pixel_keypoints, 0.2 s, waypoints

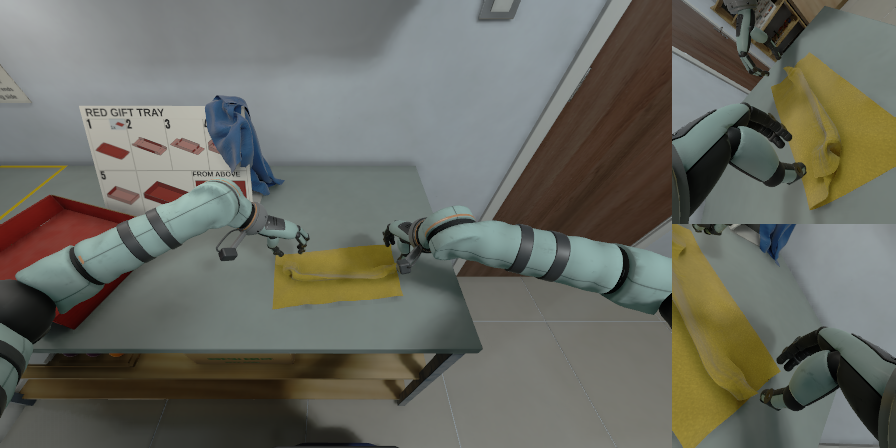R 136 61 591, 2 63 77, -38 -71 59, 36, tips 12 15 105, 18 63 105, 3 64 105. L -105 62 587, 2 62 78, -97 21 -14, 31, tips 13 -18 104, 18 -61 105, 3 -62 105. Base. Head 0 36. Camera 1315, 0 -68 -73

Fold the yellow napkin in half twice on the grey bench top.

R567490507563560493552527506t500500500i500500500 L446491507442544503467539500t500500500i500500500m500500500 B500500500 E501501
